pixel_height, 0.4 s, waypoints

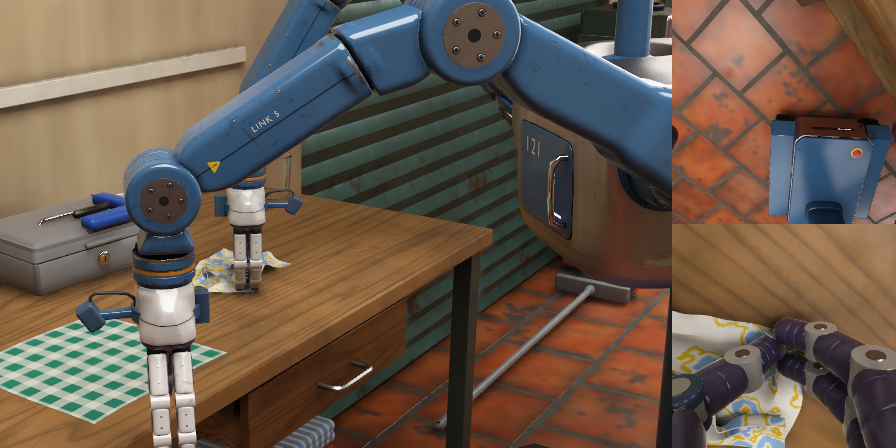R -127 549 1516, 0 100 -1, 14 -1 -99, 0, tips 0 -10 145, 12 2 146, -12 2 146. L -160 497 964, 0 100 0, -22 0 98, 126, tips 0 75 145, 12 -74 147, -12 -74 147. Camera 567, 0 29 96, 100 -1 0

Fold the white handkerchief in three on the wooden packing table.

R245275023501503500500t500507497i500495498m500494497 L168417070500500500500
